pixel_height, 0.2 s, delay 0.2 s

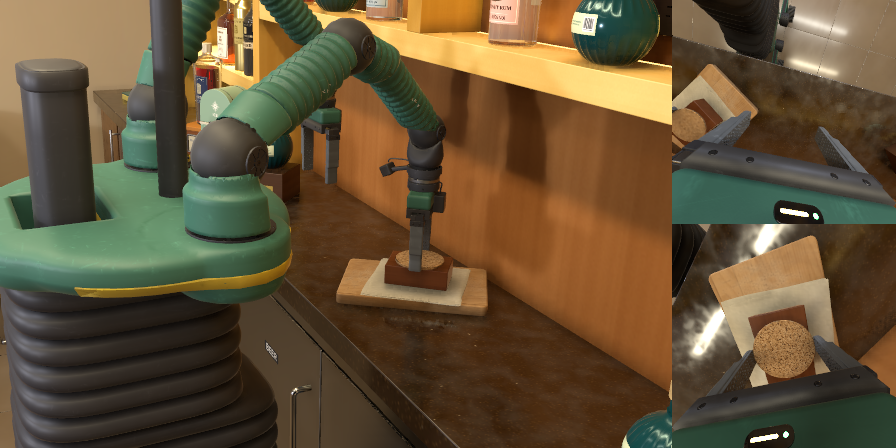R 185 599 1545, 0 100 0, 25 0 97, 99. L -26 473 1721, 0 100 0, -44 0 90, 110. Base. Camera 681, 1 33 94, 100 -2 0

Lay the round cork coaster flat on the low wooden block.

R419254083500500500511 L318170208500500500500 B500500500
